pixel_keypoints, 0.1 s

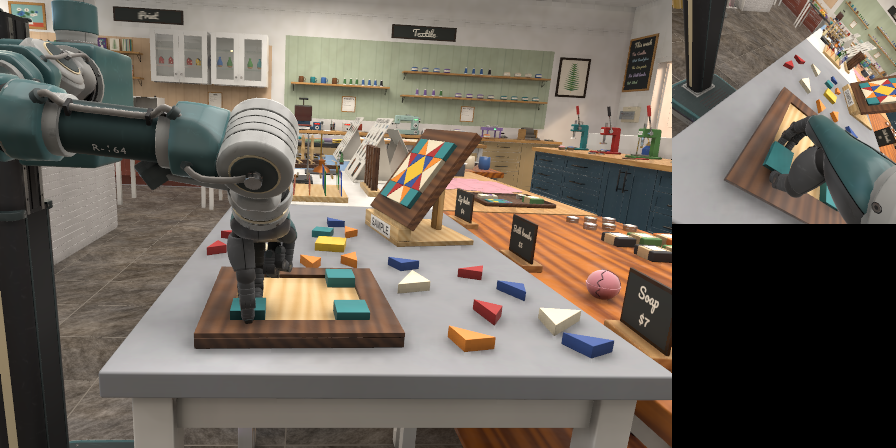R -107 96 585, -5 97 22, -12 -23 97, 40, tips 14 20 124, 23 75 126, 6 75 126, -10 41 56, -22 42 51. Base. Camera 261, 5 -97 -22

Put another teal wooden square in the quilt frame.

R412473499410632494413601502t500496500i500501500m500501500r500501500l500500500 B500500500
